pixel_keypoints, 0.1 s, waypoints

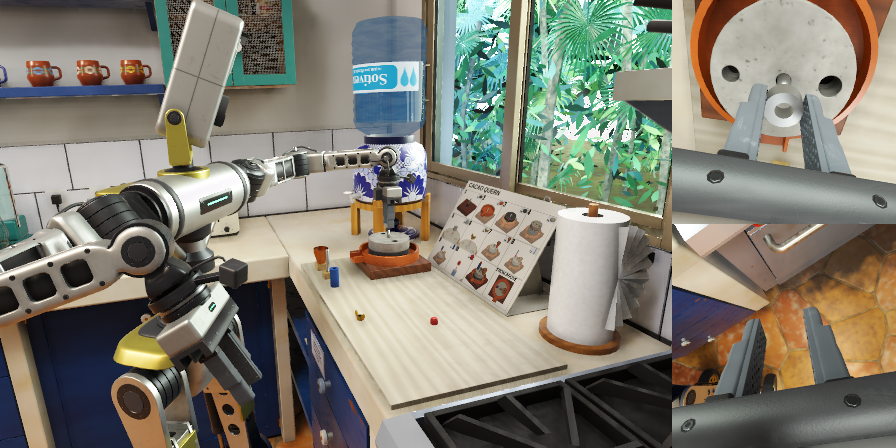R -111 199 556, 53 82 20, -5 26 -96, 31. L 166 -4 1405, 4 96 27, 22 26 -94, 27. Base. Camera 531, -4 -96 -27

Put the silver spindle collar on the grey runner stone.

R353623499415718500405755499 L551445501553503507550499496 B500500500
